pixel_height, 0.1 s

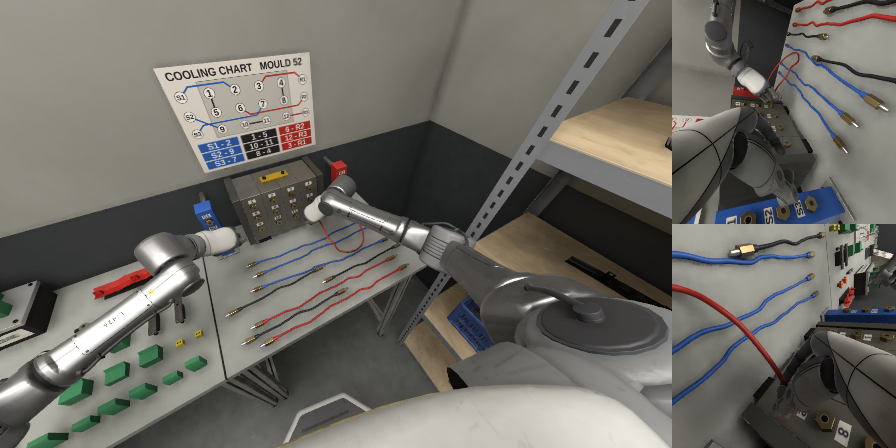R -78 634 645, -8 72 68, -82 34 -46, 0, tips 18 41 121, 19 62 123, 7 48 68, -11 47 60. L -340 566 443, -32 77 56, -87 0 -49, 12, tips 16 -31 122, 18 -71 124, 7 -47 80, -11 -43 71. Base. Camera 712, 0 73 69, 100 0 0

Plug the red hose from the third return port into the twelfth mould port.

R315214079t503523489i505478487m500500500r500500500 L228244146500500500499t500500500i500500500m500500500r500500500 B500500500
